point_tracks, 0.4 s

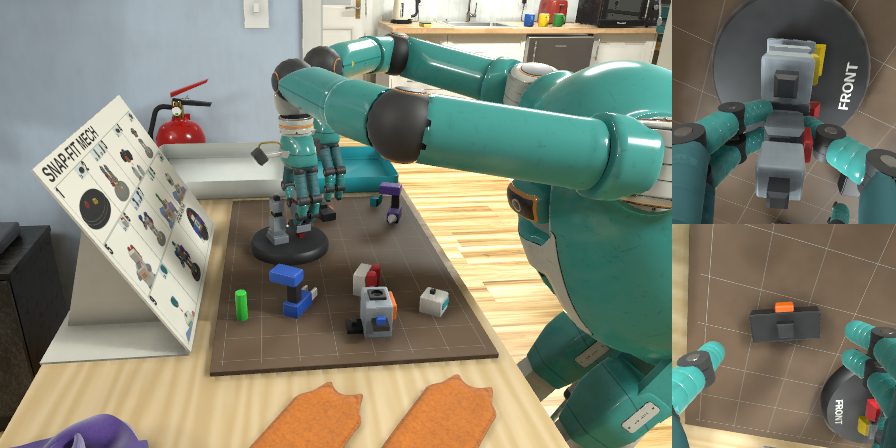R -27 -80 1156, -1 91 40, 41 37 -83, 88, tips 0 -53 145, 12 52 147, -12 52 147. L -66 -19 1029, 2 93 36, -47 -31 83, 18, tips 0 18 144, 12 -16 146, -12 -16 146. Base. Camera 1302, 1 -91 -41
0: (321.4, 125.3, 1.108)
1: (311.6, 175.4, 1.201)
2: (332.3, 192.1, 1.111)
3: (0.000, -0.053, 0.145)
4: (0.012, 0.052, 0.147)
5: (-0.012, 0.052, 0.147)
10: (296.0, 147.4, 0.985)
11: (294.5, 209.4, 1.044)
12: (303.1, 215.6, 1.013)
13: (0.000, 0.018, 0.144)
14: (0.012, -0.016, 0.146)
15: (-0.012, -0.016, 0.146)
base: (0.000, 0.000, 0.000)

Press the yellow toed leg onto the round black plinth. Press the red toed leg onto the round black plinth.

0: (321.4, 125.3, 1.108)
1: (311.6, 175.4, 1.201)
2: (332.3, 192.2, 1.111)
10: (295.9, 150.5, 0.987)
11: (296.0, 213.6, 1.039)
12: (301.2, 217.3, 1.021)
13: (0.000, -0.007, 0.132)
14: (0.012, 0.008, 0.134)
15: (-0.012, 0.009, 0.133)
